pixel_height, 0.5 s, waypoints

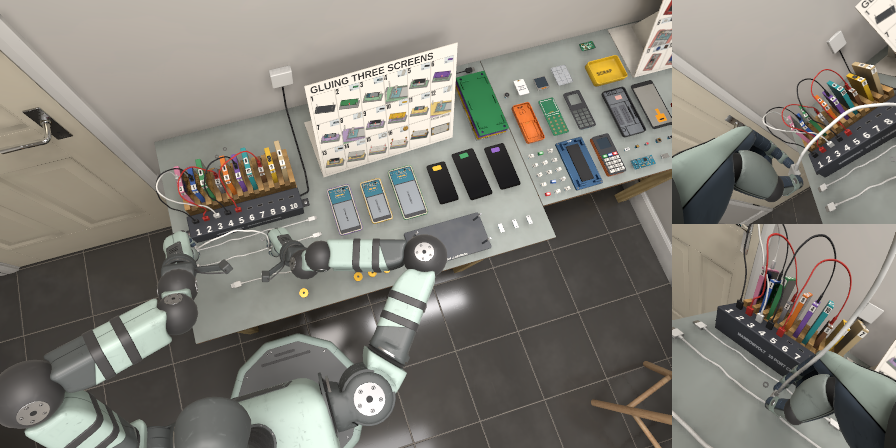R -151 1176 252, -35 93 -10, -30 -1 95, 2, tips 13 28 104, 13 48 105, 5 38 53, -8 36 47. L -295 979 208, 5 99 10, 49 7 -87, 5, tips 11 -26 105, 13 -50 105, 5 -38 52, -8 -36 47. Base. Camera 1253, 2 96 26, 100 -2 0

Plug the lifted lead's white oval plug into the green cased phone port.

R253224145502502498498t502509497i502491497m500500500r500501500 L186244181531455461495t501489497i501509497r500500500 B500500500
